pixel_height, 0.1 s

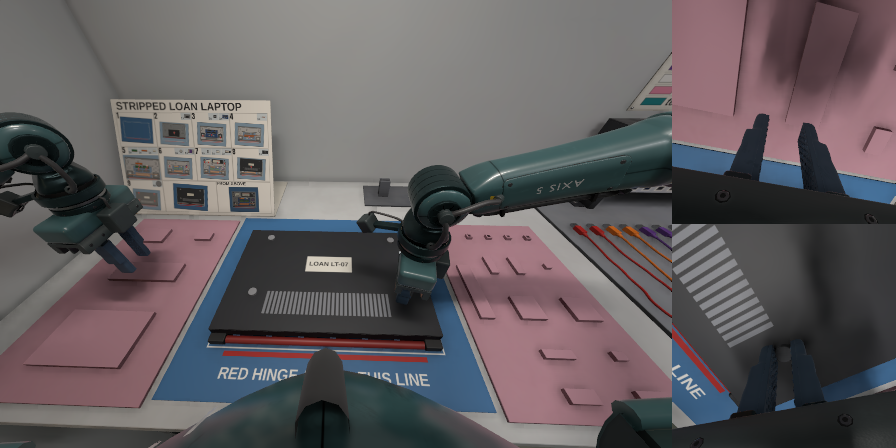R 123 363 226, 0 100 0, 28 0 96, 14. L -365 312 264, 0 100 0, 3 0 100, 28. Base. Head -2 41. Camera 403, 0 66 75, 100 0 0

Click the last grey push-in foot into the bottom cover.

R401294029500500500486 L133257090500500500500 B500500500
